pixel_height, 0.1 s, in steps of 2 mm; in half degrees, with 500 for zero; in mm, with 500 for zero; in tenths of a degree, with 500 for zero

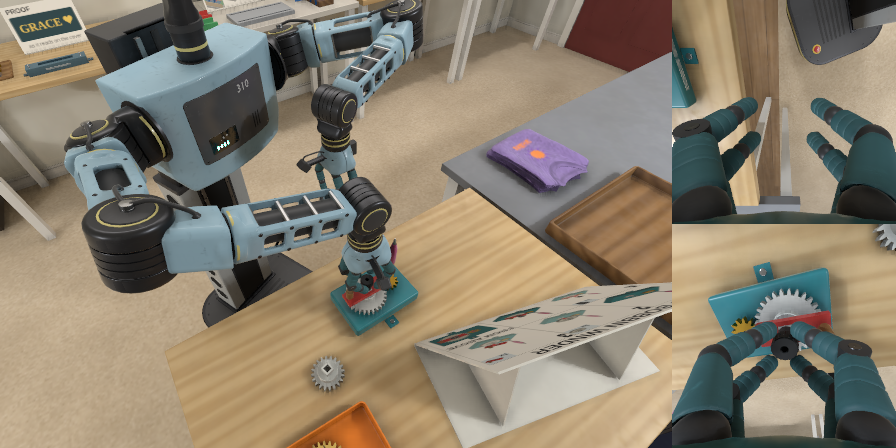R 46 606 382, 7 100 4, -94 8 -33, 11, tips 19 -14 131, 19 14 131, -19 14 131, -19 -14 131. L -13 576 606, 0 100 0, -53 0 85, 46, tips 19 31 131, 19 -31 131, -19 -31 131, -19 31 131. Base. Camera 1531, -2 75 66, 100 3 0

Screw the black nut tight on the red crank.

R366278462495427498501i500501500m500500499r500500500 L336190477t500501500i500499500m500499500r500500500 B500500500
